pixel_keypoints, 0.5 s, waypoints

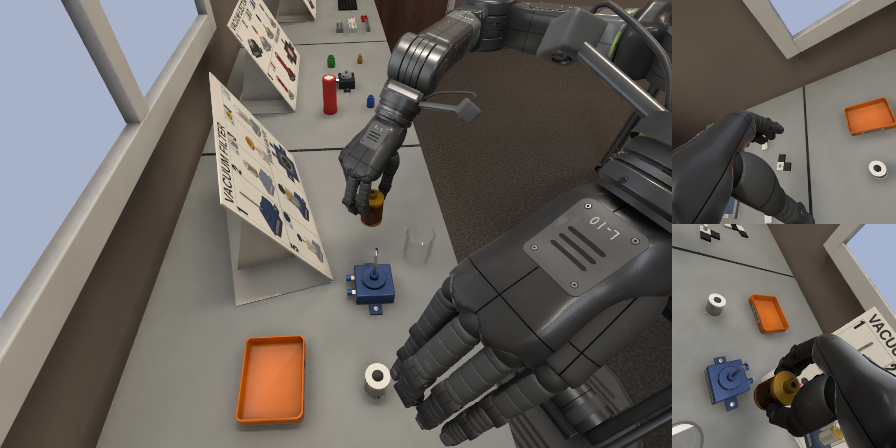R 61 -36 606, 3 67 74, -71 53 -46, 30, tips 15 24 124, 24 69 125, 7 68 125, -10 43 56, -22 41 51. L 102 87 263, 3 67 74, 91 -33 26, 96, tips 15 12 123, 21 -106 124, 4 -106 125, -13 -107 122, -28 -104 102. Camera 1457, -3 -67 -74

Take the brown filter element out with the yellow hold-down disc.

R530391665534460635522473650t502517496i499491498m500494498r500499500l500500500 L700518500
